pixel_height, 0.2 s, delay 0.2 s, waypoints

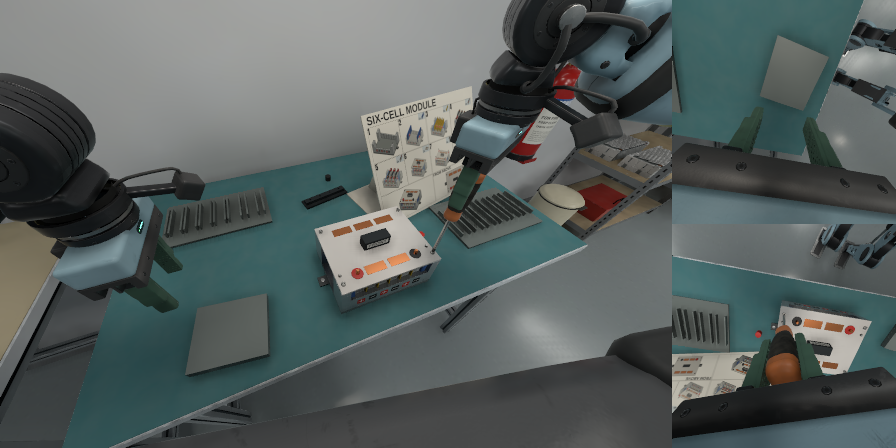R 201 226 273, 2 100 -1, -73 0 -69, 29. L -232 284 152, 0 100 -1, 35 -1 -94, 52. Base. Head -9 47. Camera 476, 0 73 68, 100 0 0

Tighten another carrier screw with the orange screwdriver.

R460196245501607499471 L168282193 B500501500
